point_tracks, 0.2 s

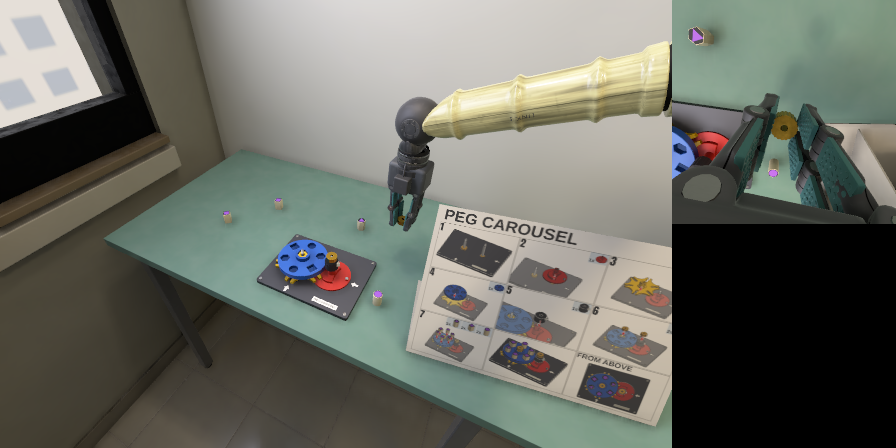R 159 -16 745, 1 76 64, 83 35 -44, 22. Base. Head -3 41. Camera 612, 0 -76 -65
0: (409.5, 171.7, 0.668)
1: (394.2, 213.0, 0.754)
2: (410.8, 219.2, 0.736)
base: (0.000, 0.000, 0.000)
head: (-0.054, 0.707)

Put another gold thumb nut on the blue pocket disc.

0: (384.1, 172.6, 0.665)
1: (372.2, 215.8, 0.746)
2: (386.5, 218.0, 0.740)
